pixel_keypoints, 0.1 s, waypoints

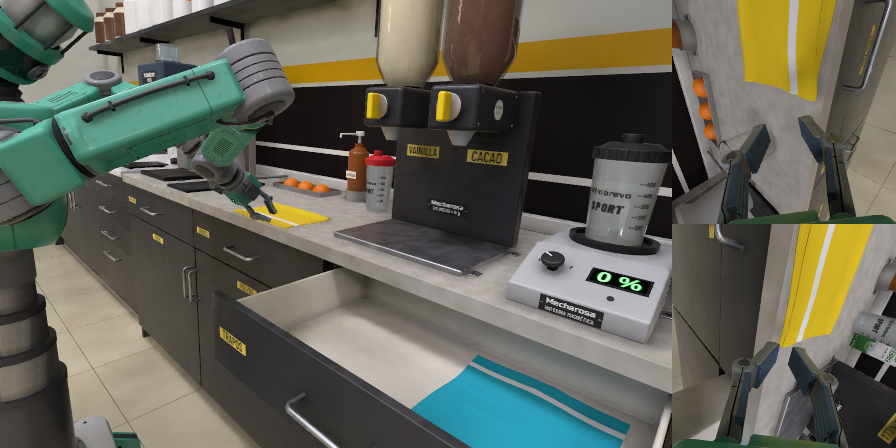R -178 -26 1059, 48 56 67, 52 -80 29, 14. L -339 -121 1236, 42 62 66, -35 78 -51, 34. Base. Camera 1188, 4 -97 -25

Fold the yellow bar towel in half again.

R379432563400490550415461562 L385385521402440510407425519 B500500500
